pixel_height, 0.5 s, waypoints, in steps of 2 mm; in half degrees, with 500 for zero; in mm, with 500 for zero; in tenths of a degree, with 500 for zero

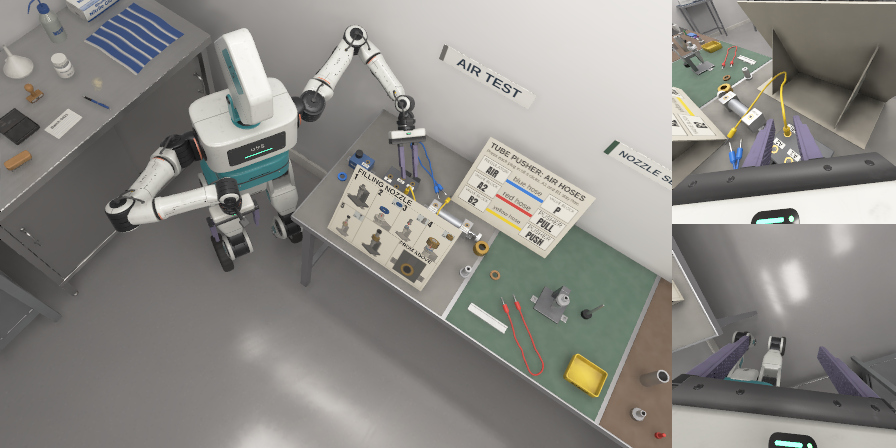R -209 1531 714, 0 100 0, -90 0 -45, 128. L 402 1590 991, 14 60 -79, -98 0 -17, 35. Base. Camera 2592, 7 90 44, 100 -8 0

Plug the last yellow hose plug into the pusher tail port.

R236228530 L410173505505505502507 B500500500
